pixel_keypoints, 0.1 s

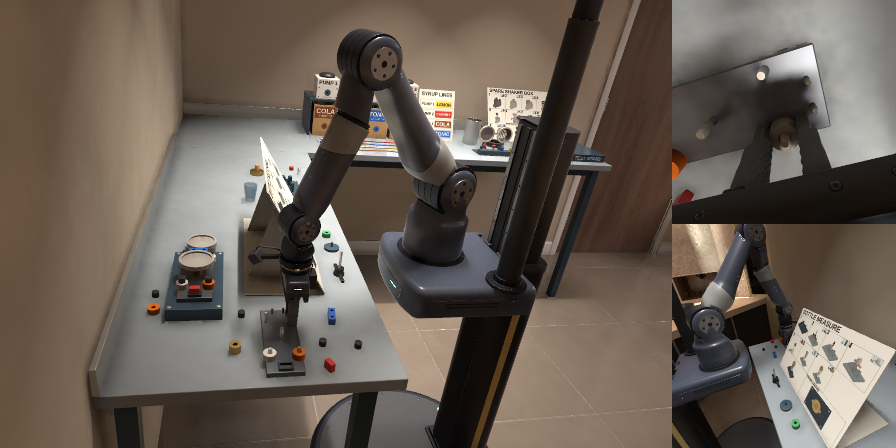R -97 201 1078, -11 90 43, -20 -44 88, 25. Base. Camera 676, 11 -90 -43

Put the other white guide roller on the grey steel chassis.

R459565500456649495453624506 B500500500
